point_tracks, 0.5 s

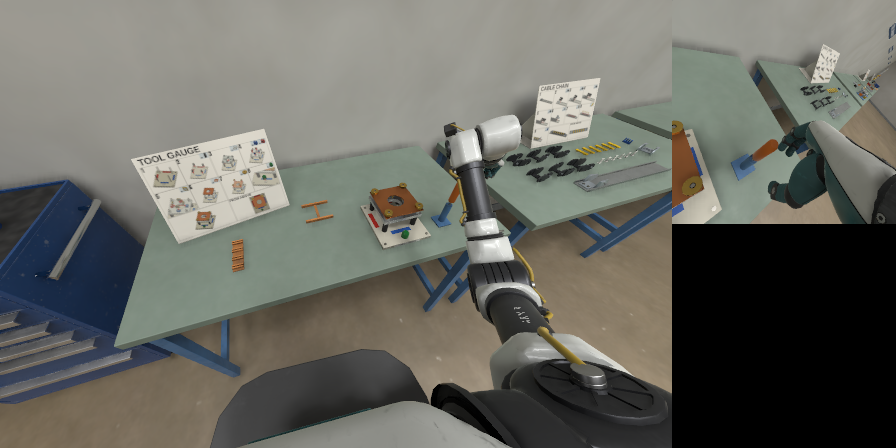R 398 -127 683, -2 65 76, 66 -57 49, 45, tips 15 17 124, 23 77 126, 6 77 125, -10 40 66, -22 39 59. Base. Head -12 48. Camera 1502, 0 -66 -75
0: (486.3, 145.6, 0.591)
1: (461.3, 186.7, 0.667)
2: (469.3, 176.4, 0.699)
3: (0.015, 0.017, 0.124)
4: (0.023, 0.077, 0.126)
5: (0.006, 0.077, 0.125)
6: (-0.010, 0.040, 0.066)
7: (-0.022, 0.039, 0.059)
base: (0.000, 0.000, 0.000)
head: (-0.210, 0.838)

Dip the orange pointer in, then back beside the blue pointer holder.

0: (482.2, 135.9, 0.620)
1: (460.9, 177.2, 0.692)
2: (466.4, 167.0, 0.727)
4: (0.023, 0.078, 0.126)
7: (-0.021, 0.039, 0.059)
